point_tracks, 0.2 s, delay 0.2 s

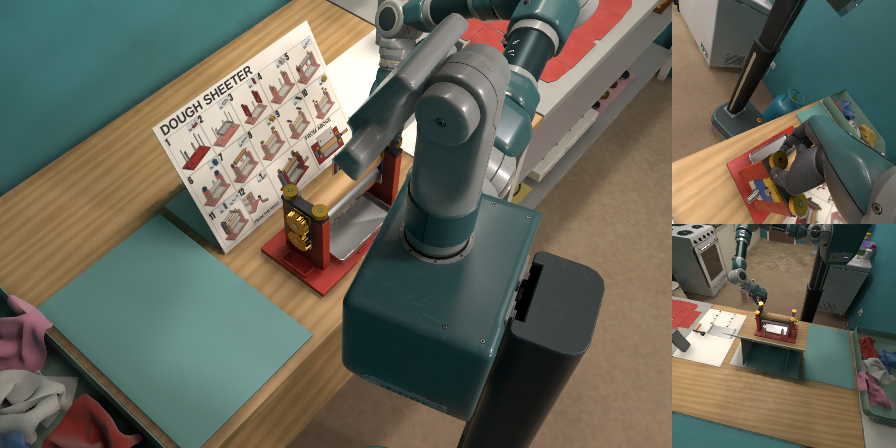R 113 -165 1397, 0 61 80, -18 78 -60, 13, tips 16 26 124, 16 64 125, 6 45 63, -10 43 55, -22 42 50. Base. Camera 1220, 0 -60 -80
0: (397.8, 90.7, 1.302)
1: (394.8, 131.4, 1.407)
2: (392.5, 143.7, 1.388)
3: (0.016, 0.026, 0.124)
4: (0.016, 0.064, 0.125)
5: (0.006, 0.045, 0.063)
6: (-0.010, 0.043, 0.055)
7: (-0.022, 0.042, 0.050)
base: (0.000, 0.000, 0.000)

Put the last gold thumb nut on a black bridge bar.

0: (397.6, 91.5, 1.304)
1: (394.2, 134.4, 1.405)
2: (392.8, 142.0, 1.393)
3: (0.017, 0.039, 0.121)
4: (0.017, 0.052, 0.122)
5: (0.006, 0.045, 0.062)
6: (-0.010, 0.044, 0.055)
7: (-0.021, 0.042, 0.050)
